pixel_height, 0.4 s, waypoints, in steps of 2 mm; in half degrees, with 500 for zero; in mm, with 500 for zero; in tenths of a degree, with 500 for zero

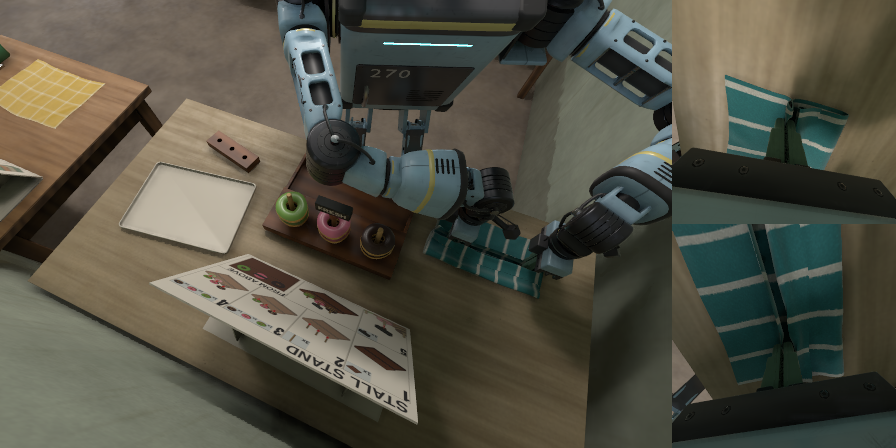R 297 696 295, 1 100 0, -41 0 -91, 2. L 470 696 219, 0 100 -1, -41 -1 -91, 2. Base. Camera 1509, 0 91 42, 100 0 0

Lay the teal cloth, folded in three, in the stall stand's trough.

R452233410500500500501 L530263410500500500501
